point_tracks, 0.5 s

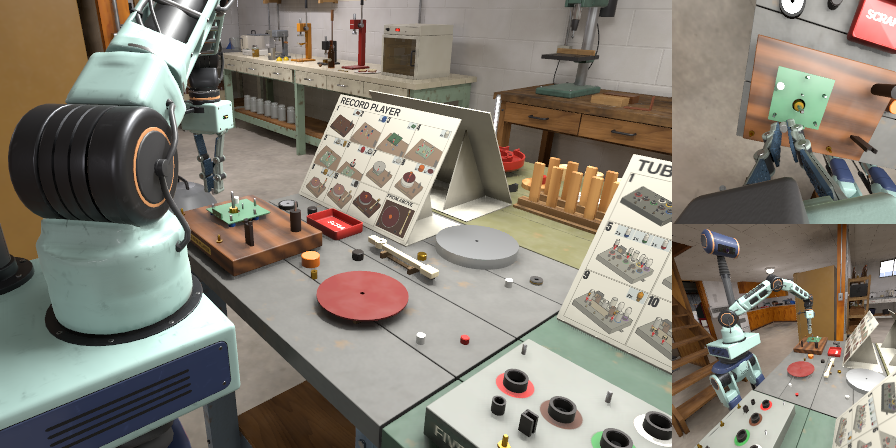R -276 -92 1116, 0 92 39, 92 15 -35, 13. Base. Camera 487, 0 -92 -40
0: (207.2, 129.3, 1.069)
1: (206.6, 181.2, 1.122)
2: (218.7, 183.0, 1.110)
base: (0.000, 0.000, 0.000)

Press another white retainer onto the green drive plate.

0: (204.5, 130.2, 1.085)
1: (206.5, 181.4, 1.137)
2: (213.8, 182.5, 1.130)
